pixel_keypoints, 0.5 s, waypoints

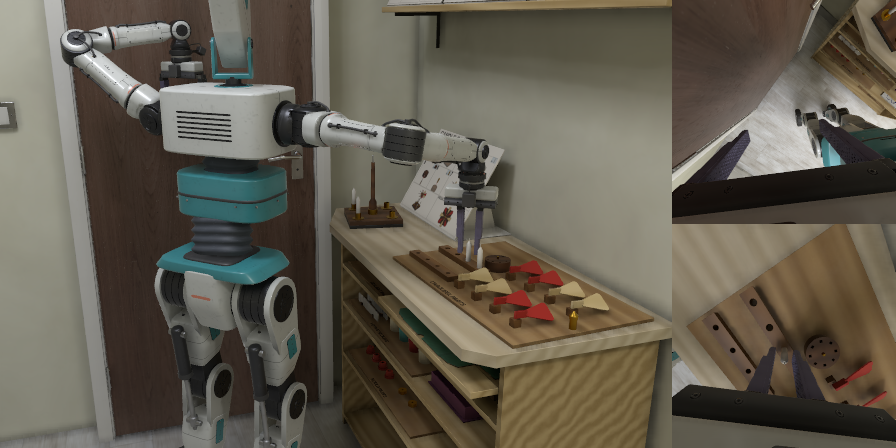R 345 64 1796, 1 96 29, 94 9 -33, 31. L -470 -336 2151, 1 96 29, 89 12 -44, 128. Base. Camera 1492, -1 -96 -29

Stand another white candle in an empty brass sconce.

R633469500626535497635536503 L347280500 B500500500
